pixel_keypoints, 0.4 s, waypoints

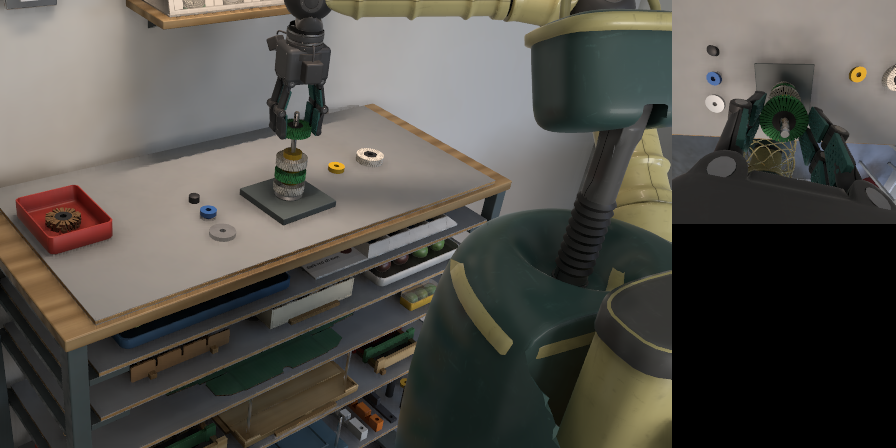R -71 -179 1404, -12 84 52, 88 -15 44, 55. Camera 756, 12 -85 -52

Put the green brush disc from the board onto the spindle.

R464276511440372512474367510
